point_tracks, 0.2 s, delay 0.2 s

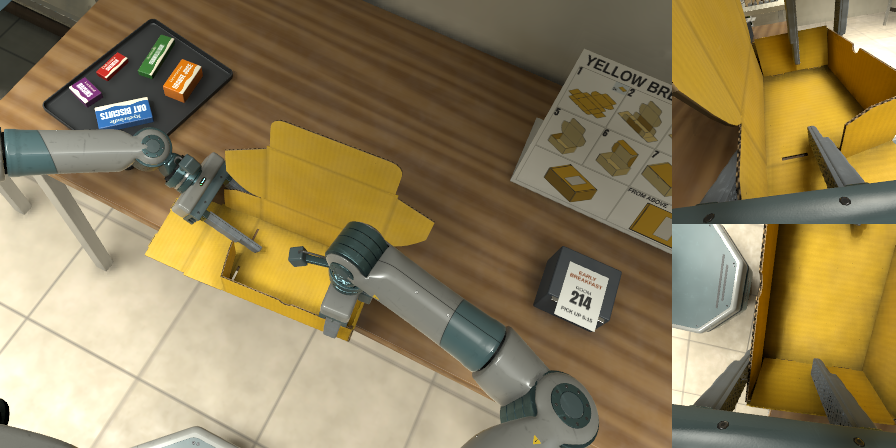R 6 154 1085, -9 44 89, 36 -82 44, 77. L -141 13 1170, 75 57 34, -42 81 -42, 65. Base. Camera 1861, 9 -44 -89
0: (345.6, 285.6, 0.977)
1: (328.7, 333.0, 1.063)
2: (348.1, 285.6, 1.106)
10: (211.4, 193.6, 1.130)
11: (251.8, 247.7, 1.152)
12: (272.3, 212.1, 1.188)
base: (0.000, 0.000, 0.000)

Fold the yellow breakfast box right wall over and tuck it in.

0: (351.4, 290.8, 0.988)
1: (334.3, 337.5, 1.074)
2: (353.4, 290.3, 1.117)
10: (211.7, 195.4, 1.134)
11: (251.8, 249.2, 1.158)
12: (272.2, 213.6, 1.193)
